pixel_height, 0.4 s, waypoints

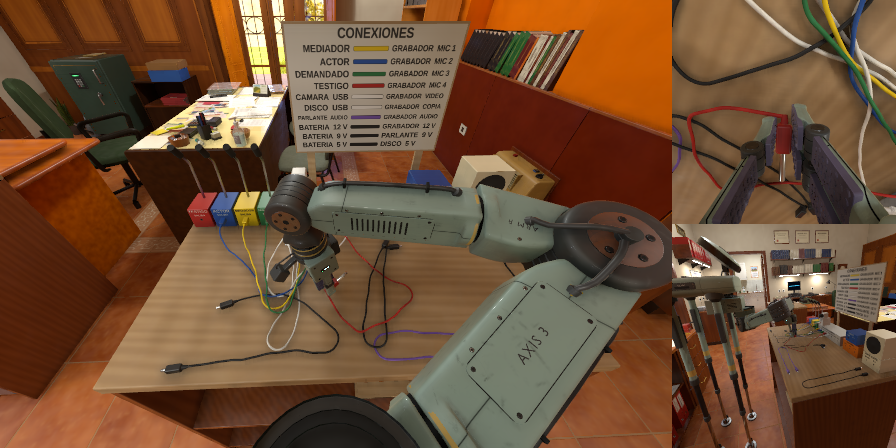R -19 455 315, 18 98 11, -53 0 85, 14. Base. Head 0 41. Camera 504, 0 66 75, 100 0 0

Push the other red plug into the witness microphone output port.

R312242154501463500495
